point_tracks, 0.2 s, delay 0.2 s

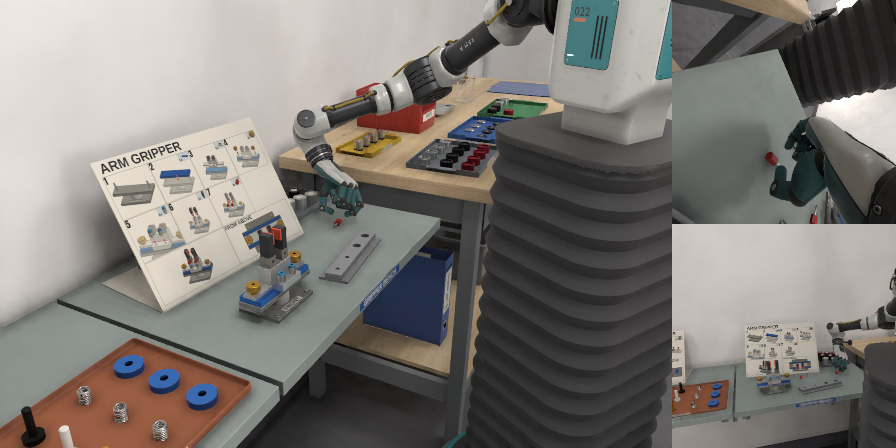R 5 -17 1431, -14 99 1, 94 14 -33, 15, tips 17 26 107, 18 68 108, 7 43 74, -10 40 67, -21 39 59. Base. Camera 591, -1 -91 -41
0: (344.0, 167.7, 1.430)
1: (330.4, 215.3, 1.437)
2: (343.7, 217.2, 1.425)
3: (0.017, 0.026, 0.107)
4: (0.018, 0.068, 0.108)
5: (0.007, 0.043, 0.074)
6: (-0.010, 0.040, 0.067)
7: (-0.021, 0.039, 0.059)
base: (0.000, 0.000, 0.000)

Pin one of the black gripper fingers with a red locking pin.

0: (343.1, 178.0, 1.440)
1: (329.6, 225.2, 1.446)
2: (342.8, 227.2, 1.435)
3: (0.017, 0.026, 0.106)
5: (0.007, 0.043, 0.075)
6: (-0.010, 0.040, 0.066)
